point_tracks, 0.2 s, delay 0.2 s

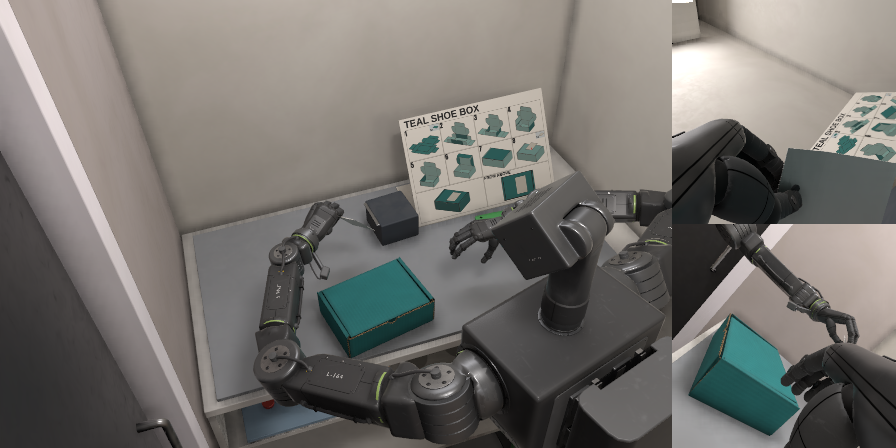R 317 78 1473, -37 74 56, -91 -18 -36, 70, tips 13 -2 104, 18 81 106, 3 81 105, -11 81 102, -23 82 89. L 3 -18 1486, 33 -14 93, -42 86 29, 0, tips 13 -36 103, 17 -46 104, 4 -42 105, -11 -40 101, -23 -42 92. Base. Camera 1203, -9 -74 -67
0: (495.1, 218.3, 1.405)
1: (484.6, 258.9, 1.490)
2: (452.8, 252.6, 1.457)
3: (0.013, -0.002, 0.104)
4: (0.018, 0.081, 0.106)
5: (0.003, 0.081, 0.105)
6: (-0.011, 0.081, 0.102)
7: (-0.023, 0.082, 0.089)
10: (318.3, 222.8, 1.374)
11: (334.6, 219.1, 1.489)
12: (338.1, 211.9, 1.483)
13: (0.013, -0.036, 0.103)
14: (0.017, -0.046, 0.104)
15: (0.004, -0.042, 0.105)
16: (-0.011, -0.040, 0.101)
17: (-0.023, -0.042, 0.092)
base: (0.000, 0.000, 0.000)

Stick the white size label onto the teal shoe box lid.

0: (495.3, 218.1, 1.406)
1: (484.8, 258.8, 1.490)
2: (453.0, 252.4, 1.457)
3: (0.013, -0.003, 0.105)
4: (0.018, 0.081, 0.105)
6: (-0.011, 0.082, 0.102)
10: (318.8, 222.4, 1.374)
11: (335.0, 218.9, 1.488)
12: (338.6, 211.7, 1.483)
13: (0.012, -0.041, 0.101)
14: (0.017, -0.043, 0.104)
15: (0.004, -0.038, 0.104)
base: (-0.053, -0.043, 0.183)
